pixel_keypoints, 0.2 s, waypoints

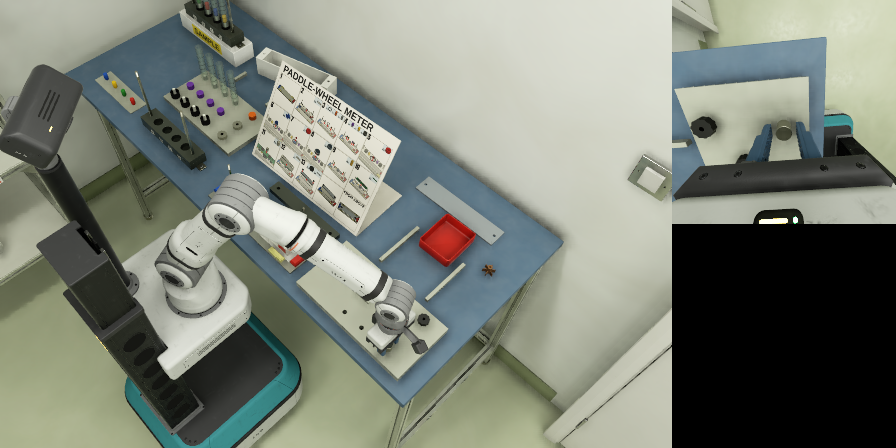R 122 283 1424, 0 57 83, -72 57 -39, 34. Base. Camera 1356, 0 -56 -83

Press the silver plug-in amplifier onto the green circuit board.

R554645500555671497546685503 B500500500
